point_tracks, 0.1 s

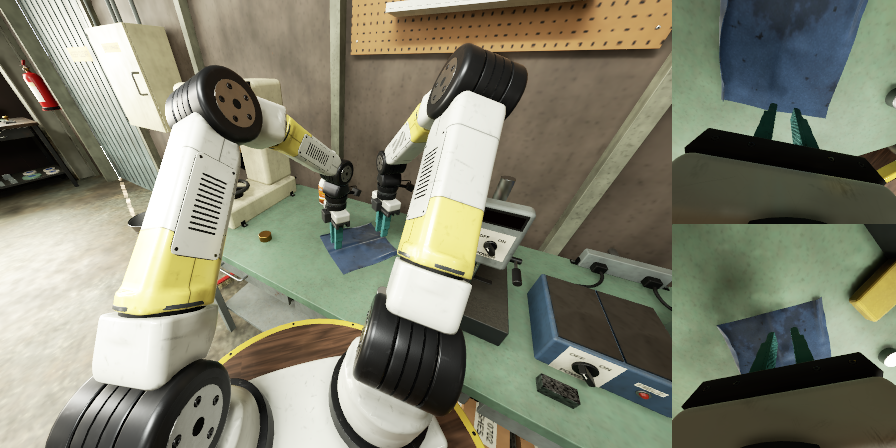R 169 25 850, 0 82 57, 38 53 -76, 25. L 1 64 794, 0 82 57, 38 53 -76, 26. Camera 569, 0 -82 -57
0: (384.5, 201.4, 0.781)
1: (377.3, 226.3, 0.867)
2: (383.8, 233.0, 0.832)
10: (335.3, 212.0, 0.726)
11: (337.8, 245.2, 0.777)
12: (332.8, 237.5, 0.812)

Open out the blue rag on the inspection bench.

0: (373.6, 199.6, 0.810)
1: (367.7, 223.8, 0.896)
2: (373.6, 230.2, 0.862)
10: (331.9, 208.5, 0.763)
11: (334.5, 240.4, 0.814)
12: (329.9, 233.1, 0.849)
